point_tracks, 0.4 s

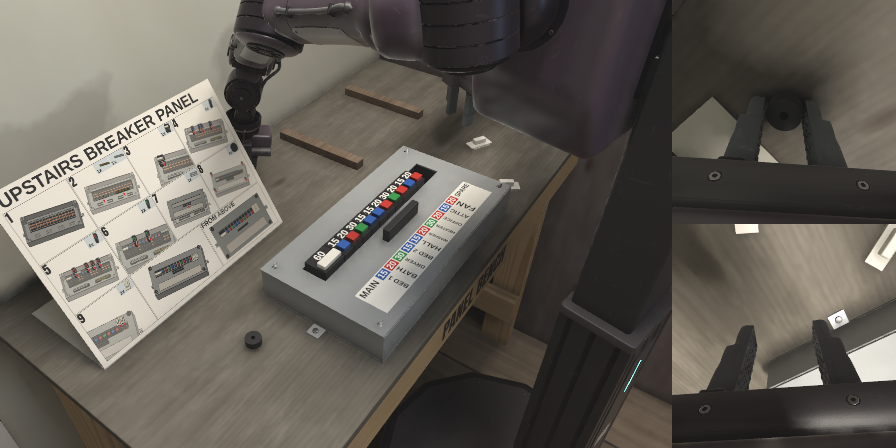R 254 -227 1220, 1 76 65, 46 57 -67, 44. L -197 -93 1238, -13 77 63, 98 0 20, 29. Base. Camera 1572, -1 -76 -65
0: (466.4, 57.9, 1.142)
1: (449.1, 105.9, 1.241)
2: (467.9, 119.9, 1.198)
10: (242.0, 128.6, 1.163)
11: (252.3, 178.6, 1.243)
12: (228.4, 178.3, 1.233)
base: (0.000, 0.000, 0.000)

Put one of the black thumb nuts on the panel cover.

0: (466.2, 57.9, 1.142)
1: (449.0, 105.9, 1.242)
2: (467.8, 119.9, 1.199)
10: (242.0, 126.8, 1.160)
11: (245.3, 176.9, 1.238)
12: (235.5, 176.7, 1.234)
